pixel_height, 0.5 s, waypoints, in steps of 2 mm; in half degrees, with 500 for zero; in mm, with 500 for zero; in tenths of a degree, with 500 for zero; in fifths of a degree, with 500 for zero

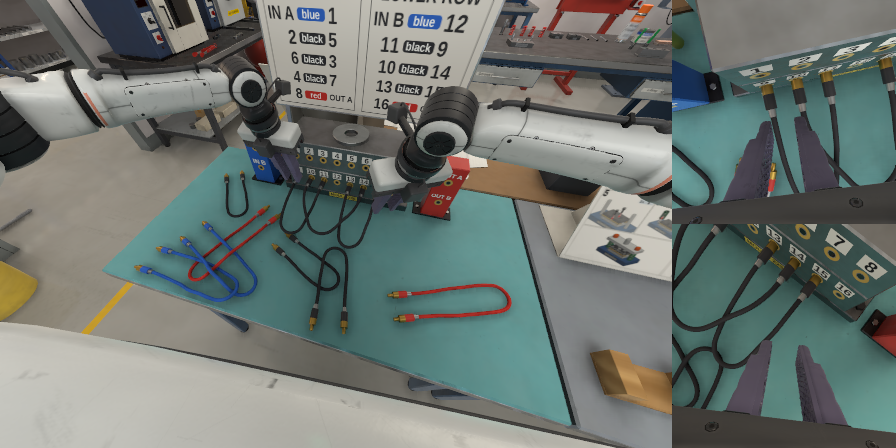R 111 381 351, -8 94 34, 97 0 23, 28. L -120 399 482, 14 96 24, 93 -5 -36, 25. Base. Head 10 52. Camera 1363, 0 79 62, 100 0 0

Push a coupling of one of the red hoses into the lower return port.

R393222487497459499501 L277179482500509501505 B500500500 E500500
